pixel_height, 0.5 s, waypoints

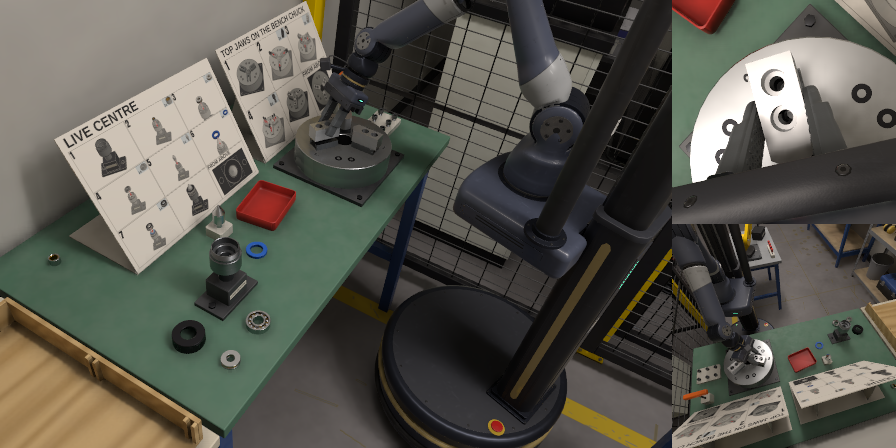R 58 738 1159, -40 88 -25, -51 1 86, 32. Base. Camera 863, 7 67 74, 99 -11 0

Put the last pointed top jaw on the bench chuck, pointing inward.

R326129119501500501488 B500500500
